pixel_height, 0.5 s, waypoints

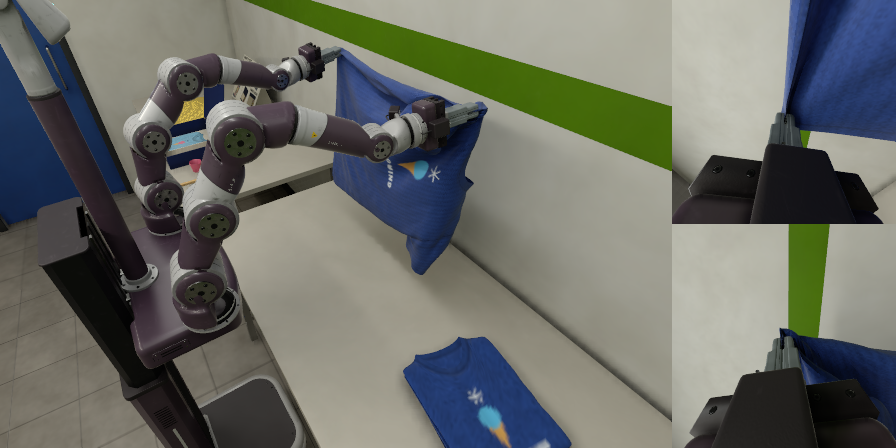R 265 347 797, 92 -10 37, 15 98 -11, 4. L -18 350 1287, 78 -11 62, 0 98 18, 2. Base. Camera 1034, -3 63 78, 100 5 0

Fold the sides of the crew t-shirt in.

R449144629487505523496 L320074627484499521498 B500500500
